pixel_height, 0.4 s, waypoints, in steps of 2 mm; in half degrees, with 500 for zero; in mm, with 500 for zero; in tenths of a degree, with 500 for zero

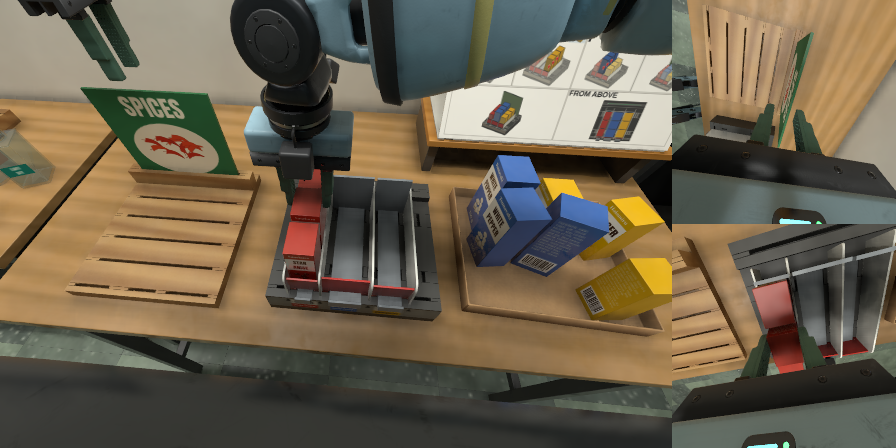R -38 301 262, 0 100 0, 100 0 -8, 39. L -295 191 405, 0 100 0, 8 0 100, 28. Base. Camera 1280, 0 81 58, 100 0 0

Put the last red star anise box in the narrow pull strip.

R308199485500500500495 L119062545500501500500 B500500500
